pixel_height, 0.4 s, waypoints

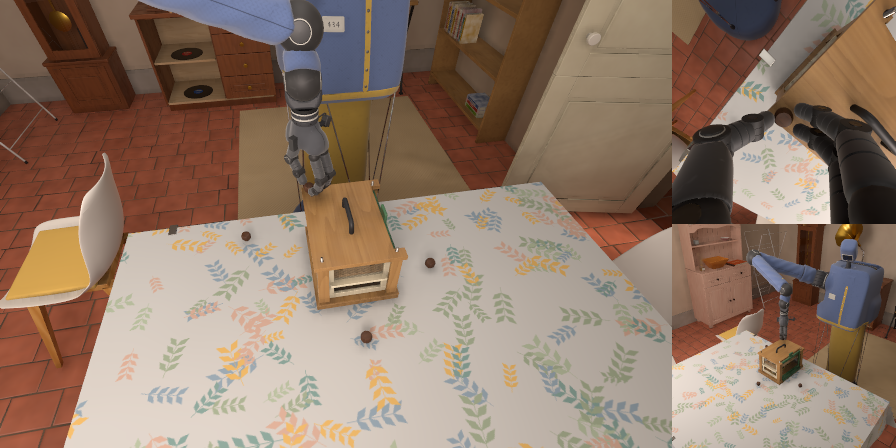R -69 577 687, -1 100 0, 76 1 -65, 25, tips 0 -24 176, 15 22 178, -15 24 178. Base. Camera 785, 0 73 68, 100 0 0

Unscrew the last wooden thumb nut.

R308183199500500499479t500507498i500493499m500494499 B500500500
